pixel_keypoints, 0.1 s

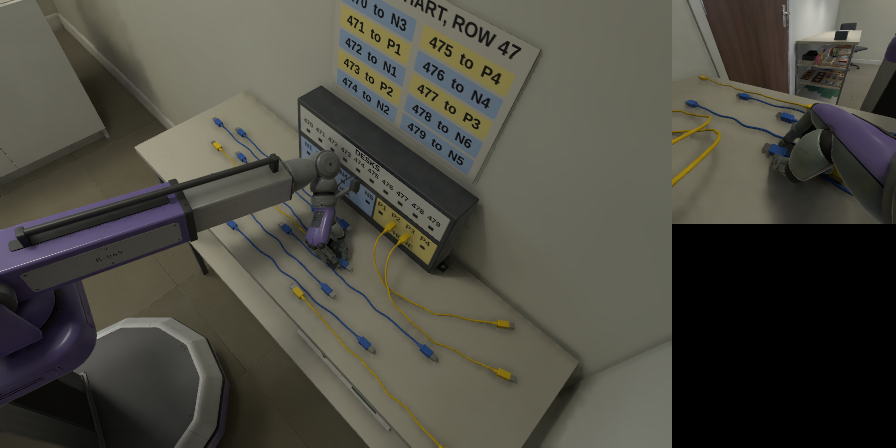R 13 87 984, 49 75 45, -58 66 -48, 0, tips 15 36 121, 16 61 122, 7 32 79, -9 29 72, -16 31 62. Base. Camera 873, 5 -56 -82

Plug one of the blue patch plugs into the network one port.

R479496500t501509497i500494499m500499496r500499496l500500497 B500500500
